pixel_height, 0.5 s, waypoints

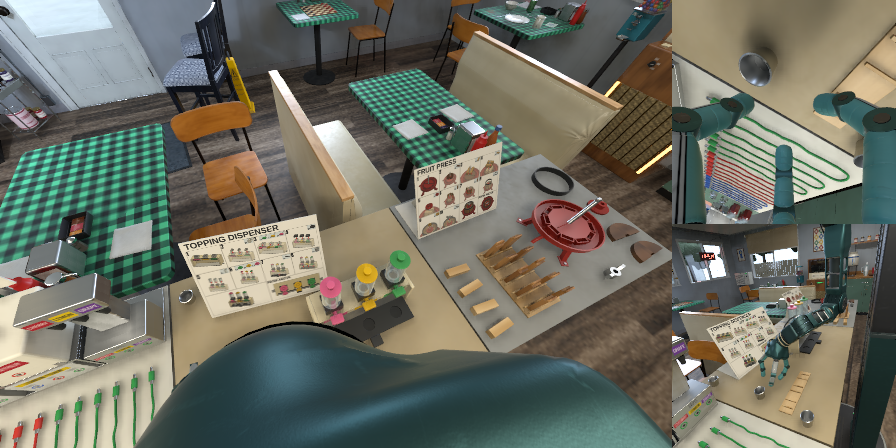R -365 814 19, -37 93 5, 31 17 -94, 61, tips 0 -39 153, 34 20 152, -33 19 153. Base. Head -25 55. Camera 923, 0 82 57, 100 0 0

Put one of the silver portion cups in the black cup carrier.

R196394110501500501499t500501500i500500500m500500500 B533499474
